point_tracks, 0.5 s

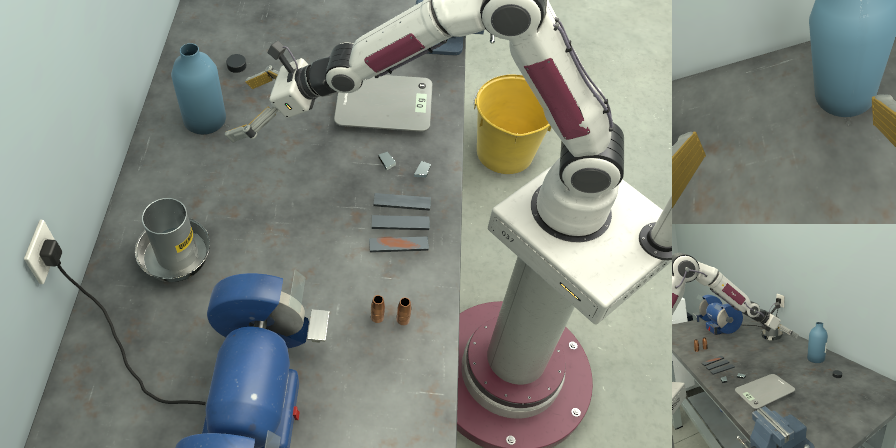R -200 -237 1607, -79 20 58, 21 -80 56, 141. Camera 2212, -2 -58 -82
0: (282.3, 91.8, 1.538)
1: (227.6, 137.5, 1.562)
2: (249.1, 81.6, 1.652)

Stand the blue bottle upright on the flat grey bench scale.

0: (280.0, 71.0, 1.595)
1: (224.9, 111.6, 1.626)
2: (254.2, 59.8, 1.715)
